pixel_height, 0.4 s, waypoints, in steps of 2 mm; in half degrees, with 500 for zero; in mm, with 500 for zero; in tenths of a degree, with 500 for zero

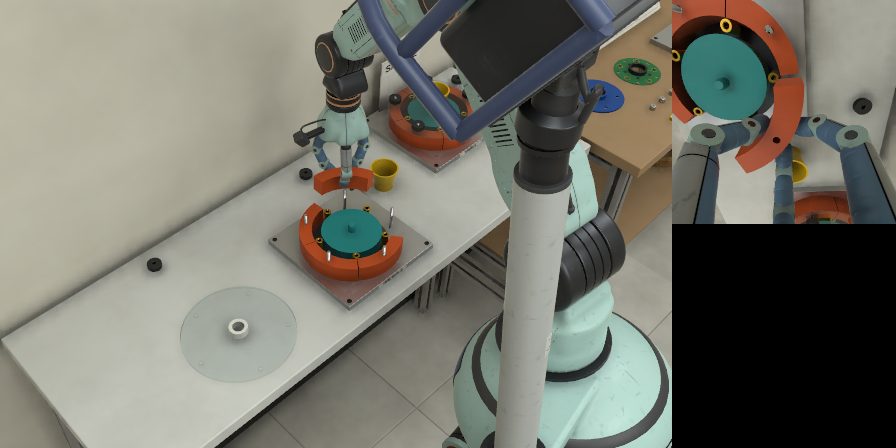R 18 986 1083, 0 100 -5, -13 5 99, 24, tips 0 -23 146, 16 9 145, -16 9 145. Base. Camera 1932, 0 72 69, 100 -1 0

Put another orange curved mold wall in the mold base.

R343173470500500500485t500513495i497492498m504491497 B500500500
